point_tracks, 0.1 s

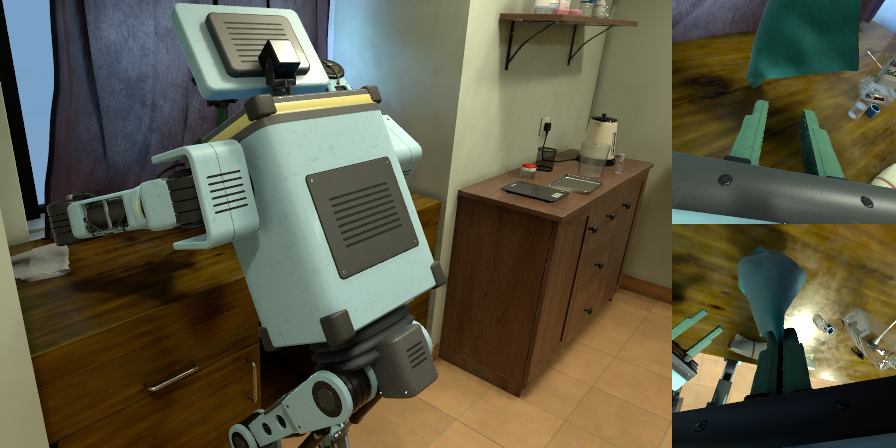R -333 -288 1562, -1 90 44, 19 -43 88, 2. L -342 -70 1501, -14 0 99, 99 -2 14, 30. Base. Camera 1399, 4 -93 -36
0: (220.0, 85.6, 1.509)
1: (222.0, 127.4, 1.552)
2: (224.8, 125.4, 1.572)
10: (211.7, 196.3, 1.383)
11: (224.6, 198.5, 1.505)
12: (206.8, 198.7, 1.498)
base: (0.000, 0.000, 0.000)

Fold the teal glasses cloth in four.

0: (219.9, 85.8, 1.511)
1: (221.6, 127.5, 1.554)
2: (225.2, 125.9, 1.571)
10: (213.6, 197.2, 1.383)
11: (225.3, 199.2, 1.505)
12: (207.5, 199.5, 1.497)
